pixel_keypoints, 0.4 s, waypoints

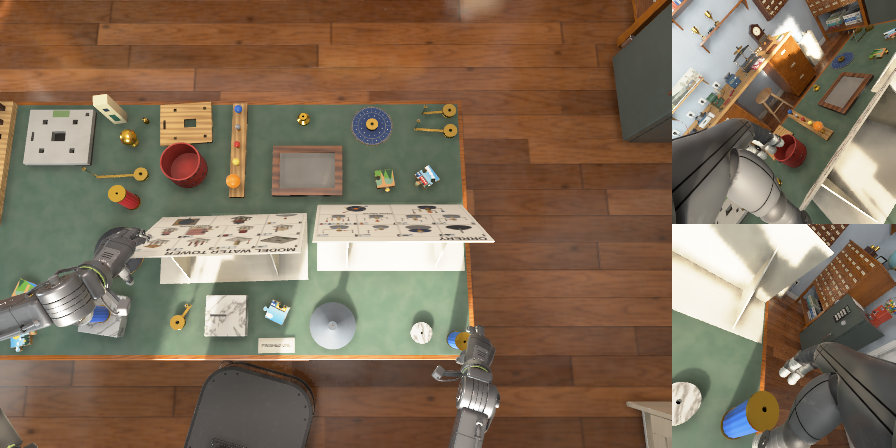R 315 296 1124, -1 20 98, 46 -87 18, 62, tips 13 2 104, 20 77 106, 5 77 105, -8 34 56, -18 33 50. L -414 73 963, 0 20 98, -26 95 -19, 81, tips 13 10 103, 18 -89 104, 3 -90 105, -11 -90 102, -24 -88 86. Base. Camera 2115, 0 -20 -98

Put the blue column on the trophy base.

R646680520623700518638651518t500500500m500500500r500500500l499500500 L275538500294585500310516500 B500500500
